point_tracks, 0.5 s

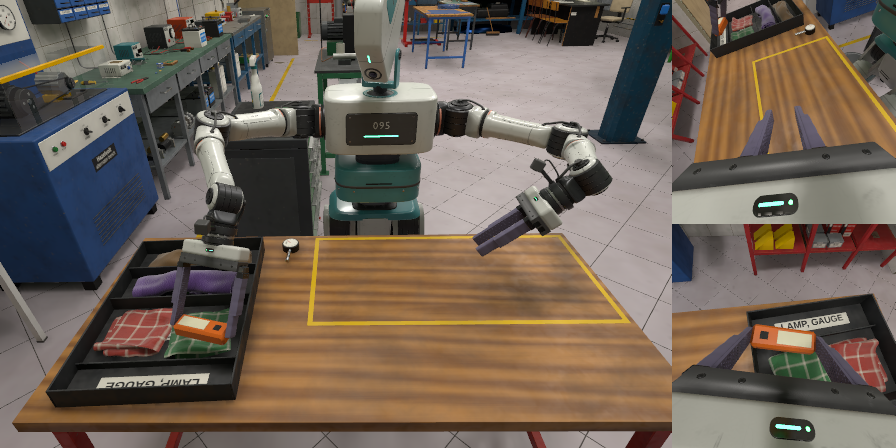R -268 204 832, -16 99 -6, -96 -13 26, 115. L 337 47 956, -73 55 40, 14 -45 88, 40. Base. Camera 1535, -2 -85 -53
0: (212.5, 264.9, 0.839)
1: (231.8, 330.7, 0.814)
2: (173.6, 317.5, 0.849)
10: (527.8, 214.1, 0.908)
11: (478.3, 237.0, 0.983)
12: (482.6, 249.8, 0.930)
base: (0.000, 0.000, 0.000)

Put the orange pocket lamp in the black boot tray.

0: (187.4, 288.7, 0.813)
1: (219.3, 350.6, 0.801)
2: (153.7, 351.4, 0.804)
10: (527.9, 214.1, 0.907)
11: (478.3, 236.9, 0.982)
12: (482.6, 249.8, 0.929)
